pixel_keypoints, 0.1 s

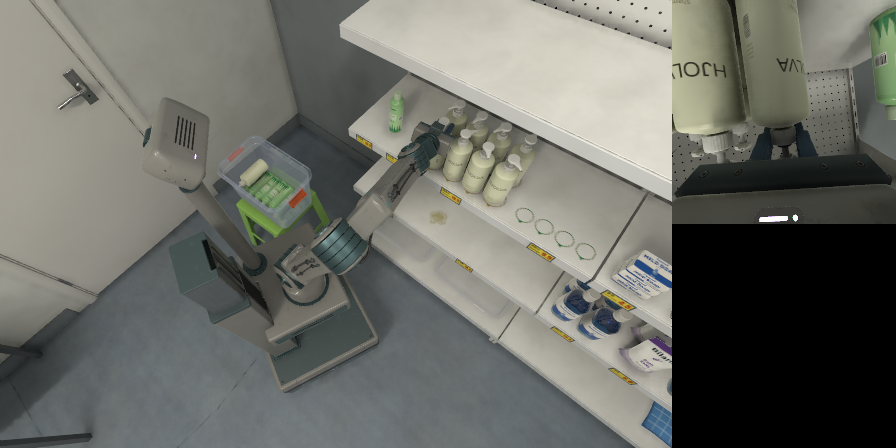R 330 -300 1069, 55 -58 60, -82 -49 29, 28. Base. Camera 1890, -9 -46 -88

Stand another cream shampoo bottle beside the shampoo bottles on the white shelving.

R591378501610354505604351498 B500500500
